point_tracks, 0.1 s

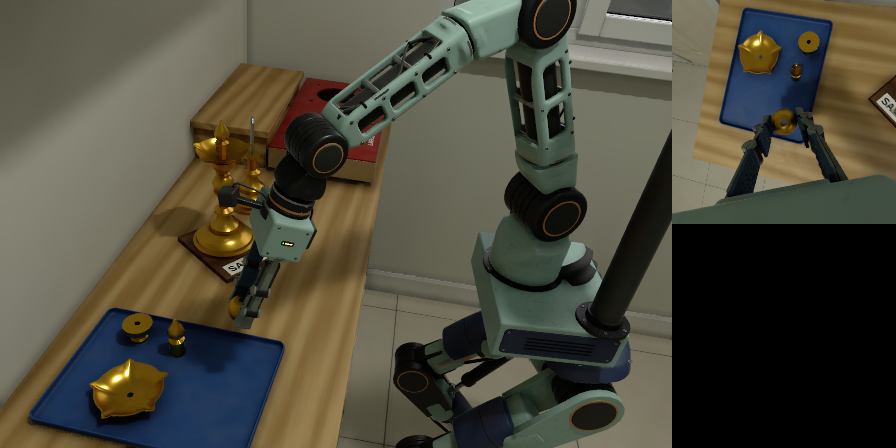R -141 122 873, -41 81 43, -29 -56 78, 39. Base. Camera 739, 9 -82 -57
0: (270.9, 241.0, 0.821)
1: (245.5, 317.0, 0.850)
2: (239.1, 291.0, 0.896)
base: (0.000, 0.000, 0.000)

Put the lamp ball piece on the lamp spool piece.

0: (281.4, 215.8, 0.836)
1: (255.0, 288.2, 0.871)
2: (251.3, 267.7, 0.910)
